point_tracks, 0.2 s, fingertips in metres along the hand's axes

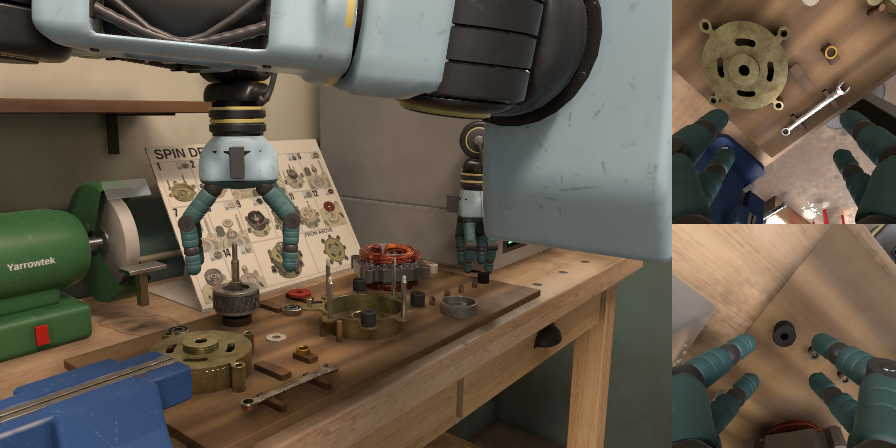R 253 68 1095, 1 98 18, -2 18 -98, 43, tips 19 -30 131, 19 29 131, -19 29 131, -19 -29 131. L -103 36 661, 1 98 18, 99 -3 11, 87, tips 18 52 131, 19 -51 131, -19 -51 131, -19 51 131. Base. Camera 318, 0 -98 -18
0: (475.7, 195.0, 1.074)
1: (470.3, 256.2, 1.125)
2: (477.3, 264.4, 1.064)
3 thumb: (0.019, -0.030, 0.131)
4 index: (0.019, 0.029, 0.131)
5 middle: (-0.019, 0.029, 0.131)
6 ring: (-0.019, -0.029, 0.131)
10: (237.5, 146.4, 0.639)
11: (289.9, 254.3, 0.667)
12: (192.2, 257.5, 0.655)
13 thumb: (0.018, 0.052, 0.131)
14 index: (0.019, -0.051, 0.131)
15 middle: (-0.019, -0.051, 0.131)
16 ring: (-0.019, 0.051, 0.131)
base: (0.000, 0.000, 0.000)

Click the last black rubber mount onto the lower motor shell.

0: (474.8, 199.9, 1.074)
1: (469.6, 261.3, 1.122)
2: (475.5, 268.6, 1.069)
3 thumb: (0.019, -0.024, 0.131)
4 index: (0.019, 0.024, 0.131)
5 middle: (-0.019, 0.024, 0.131)
6 ring: (-0.019, -0.025, 0.131)
10: (237.5, 146.5, 0.640)
11: (290.1, 254.4, 0.667)
12: (192.0, 257.6, 0.655)
16 ring: (-0.019, 0.052, 0.131)
